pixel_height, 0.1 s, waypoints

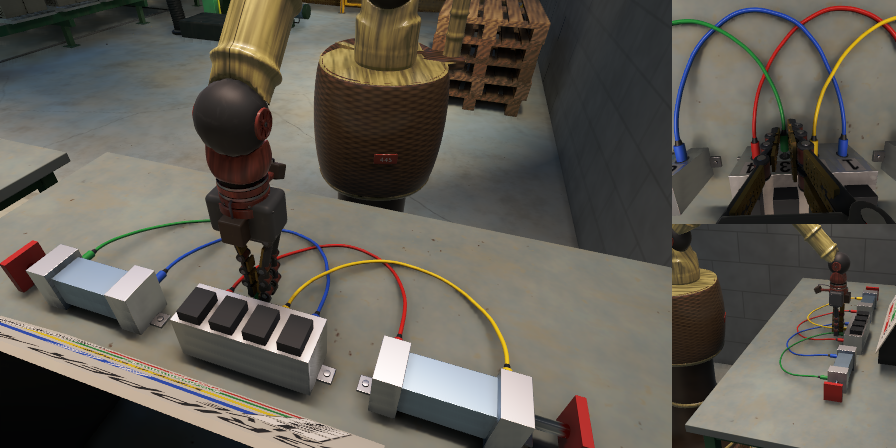R -110 463 413, 1 100 1, 95 0 -31, 12. Camera 518, 1 63 78, 100 -2 0

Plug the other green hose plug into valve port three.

R259287056499499500488
